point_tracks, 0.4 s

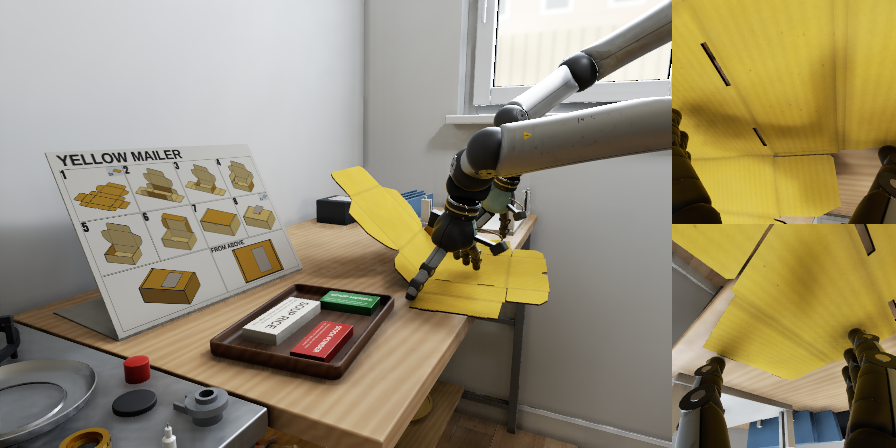R 375 30 1214, -20 83 53, -90 7 -44, 126, tips 0 -76 145, 23 75 146, 0 74 147, -23 74 147. L 199 111 904, -15 88 45, -67 25 -70, 126, tips 0 103 125, 23 -102 129, 0 -101 130, -23 -103 128. Base. Camera 1138, -1 -98 -20
0: (498.5, 194.7, 1.150)
1: (501.9, 232.6, 1.246)
2: (458.6, 236.9, 1.182)
3: (0.000, -0.076, 0.145)
4: (0.023, 0.075, 0.146)
5: (0.000, 0.074, 0.147)
6: (-0.023, 0.074, 0.147)
10: (455.3, 226.0, 0.849)
11: (417.9, 294.3, 0.853)
12: (457.5, 268.8, 0.955)
13: (0.000, 0.103, 0.125)
14: (0.023, -0.102, 0.129)
15: (0.000, -0.101, 0.130)
16: (-0.023, -0.103, 0.128)
base: (0.000, 0.000, 0.000)

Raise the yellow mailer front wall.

0: (490.4, 191.6, 1.162)
1: (493.2, 229.5, 1.258)
2: (451.4, 234.0, 1.189)
4: (0.023, 0.071, 0.148)
6: (-0.023, 0.074, 0.146)
10: (455.2, 226.5, 0.849)
11: (418.1, 295.0, 0.853)
12: (457.6, 269.0, 0.955)
14: (0.023, -0.103, 0.128)
15: (0.000, -0.102, 0.128)
16: (-0.023, -0.102, 0.128)
